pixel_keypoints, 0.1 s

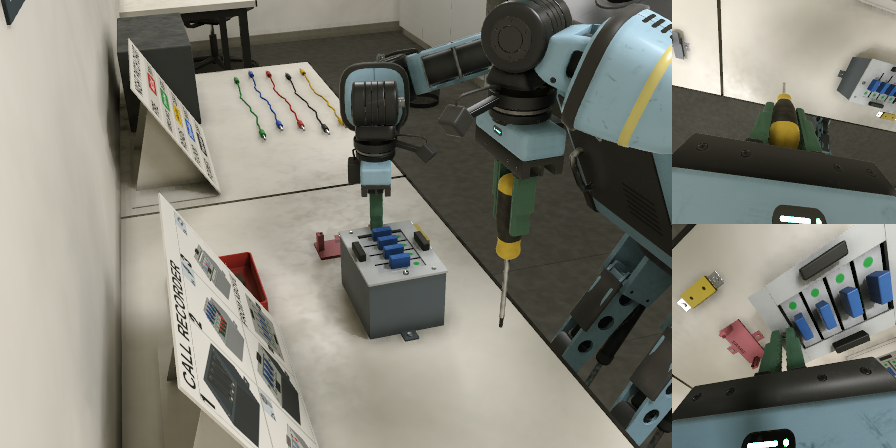R 68 -5 1224, 4 88 48, -4 48 -88, 8. L 197 -8 817, 4 88 48, -26 -45 85, 29. Base. Camera 702, -4 -88 -48

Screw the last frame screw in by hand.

R538397500541490498537499503 L681337500669481485677493515 B500500500
